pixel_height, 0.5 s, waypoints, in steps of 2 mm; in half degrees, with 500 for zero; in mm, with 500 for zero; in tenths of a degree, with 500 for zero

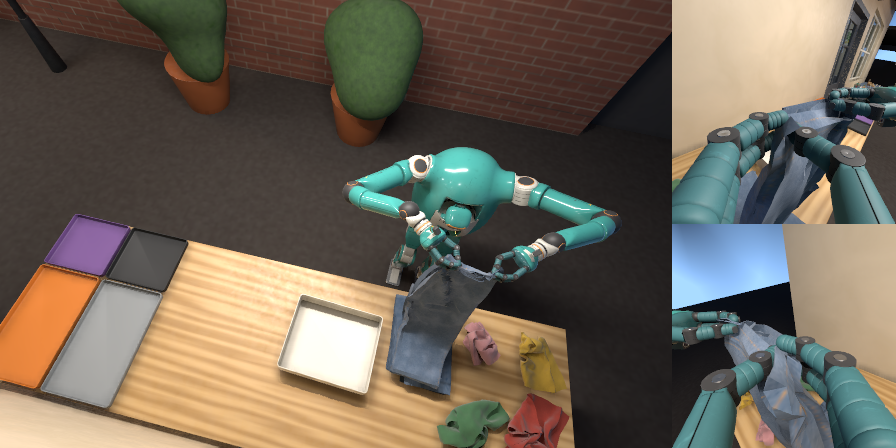R 453 1104 470, 60 8 -79, -80 11 -59, 0, tips 0 -9 146, 12 1 146, -12 7 147. L 586 1103 440, -89 9 -45, -46 -10 88, 0, tips 0 8 146, 12 -4 146, -12 -8 147. Base. Camera 2483, 5 87 48, 100 -5 0

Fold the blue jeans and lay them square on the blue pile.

R451253672510495496500t500528483i500482489m500477488 L490262670510505499500t500472482i500520489m500523488 B500500500
